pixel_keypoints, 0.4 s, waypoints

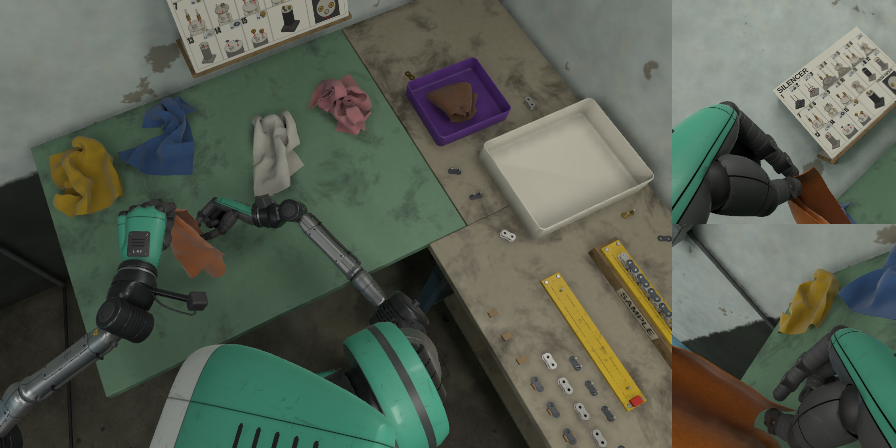R -309 21 1181, -75 66 3, -62 -72 31, 1, tips 15 35 124, 16 58 125, 6 44 74, -10 40 66, -21 39 60. L -291 -22 918, 1 -33 94, -1 94 33, 0, tips 15 -41 125, 18 -54 126, 6 -45 63, -10 -43 56, -22 -42 51. Base. Camera 2042, 0 -39 -92

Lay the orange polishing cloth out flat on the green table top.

R403460500365515501362509499t500507497i501493498m500500498r500501498l500500498 L310516500335490501334470499t502485495i501515494m500500500r500501500l500500500
